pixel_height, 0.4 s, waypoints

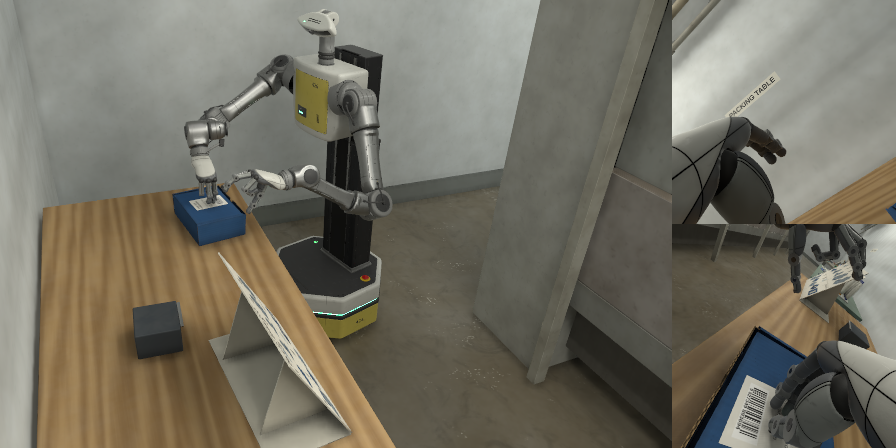R -394 915 1722, -3 100 -2, 39 0 -92, 6, tips 17 40 134, 25 62 135, 7 62 135, -11 43 71. L -265 813 1538, -69 61 -39, 53 79 30, 99, tips 9 7 134, 25 -109 135, 7 -109 135, -11 -44 71. Base. Camera 1009, 2 50 87, 100 -5 0

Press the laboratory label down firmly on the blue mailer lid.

R203199091498500501504t499497501i500500500m500500501r500500499 L237197195500500500499t501500500i500500500m500500499r500500500 B500499500
